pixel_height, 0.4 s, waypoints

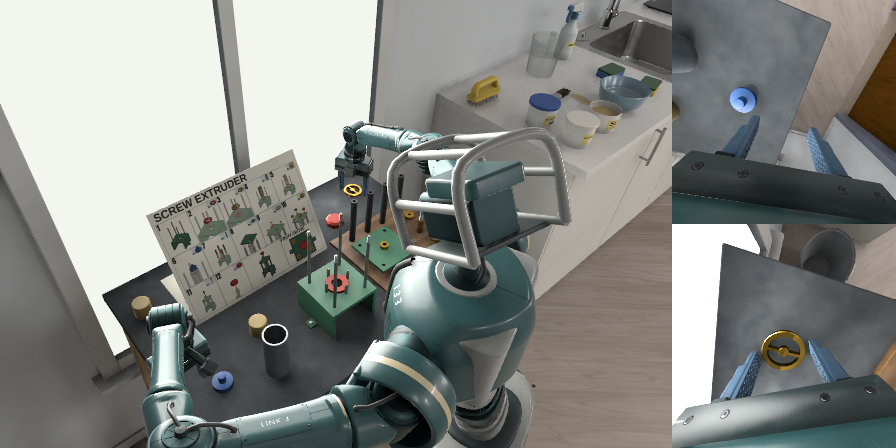R 77 1085 1343, 0 100 1, 93 0 -36, 68. L -287 1005 595, -1 100 0, -71 0 -71, 66. Base. Camera 1090, 1 68 73, 100 -2 0

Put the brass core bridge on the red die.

R352187007500500500479 B500500500
